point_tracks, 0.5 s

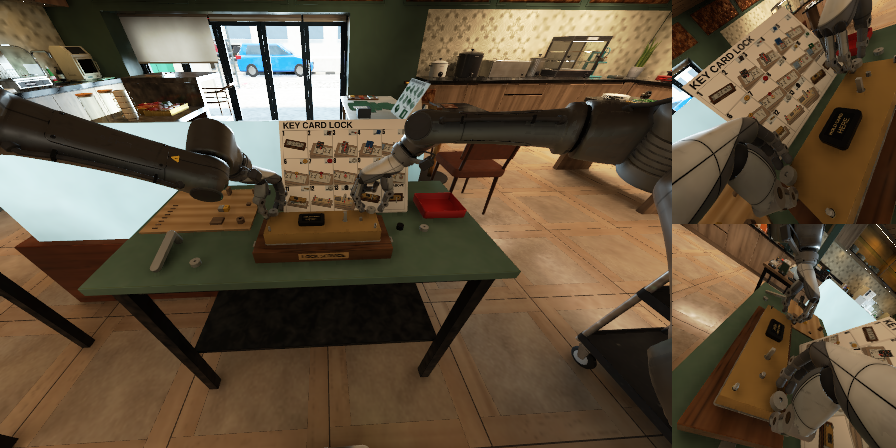R 98 -48 625, 1 79 61, -98 -10 15, 34, tips 14 25 134, 26 75 135, 6 75 135, -11 43 70. L -174 -38 614, -1 79 61, -41 55 -73, 33, tips 15 -26 134, 26 -75 135, 7 -75 135, -11 -44 70. Base. Camera 444, 0 -79 -62
0: (374.3, 164.8, 0.552)
1: (380.0, 206.5, 0.621)
2: (360.6, 204.8, 0.629)
3: (0.014, 0.025, 0.134)
4: (0.026, 0.075, 0.135)
5: (0.006, 0.075, 0.135)
6: (-0.011, 0.043, 0.070)
10: (263.6, 167.7, 0.541)
11: (265.5, 214.0, 0.595)
12: (277.3, 204.3, 0.633)
13: (0.015, -0.026, 0.134)
14: (0.026, -0.075, 0.135)
15: (0.007, -0.075, 0.135)
16: (-0.011, -0.044, 0.070)
base: (0.000, 0.000, 0.000)

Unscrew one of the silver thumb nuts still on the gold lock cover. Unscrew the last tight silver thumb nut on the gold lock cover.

0: (374.7, 164.8, 0.550)
1: (377.2, 209.8, 0.608)
2: (363.4, 201.7, 0.640)
3: (0.014, 0.026, 0.134)
4: (0.026, 0.076, 0.135)
6: (-0.011, 0.043, 0.071)
10: (263.0, 166.9, 0.541)
11: (262.0, 210.4, 0.607)
12: (281.0, 205.7, 0.625)
14: (0.025, -0.075, 0.136)
16: (-0.011, -0.044, 0.071)
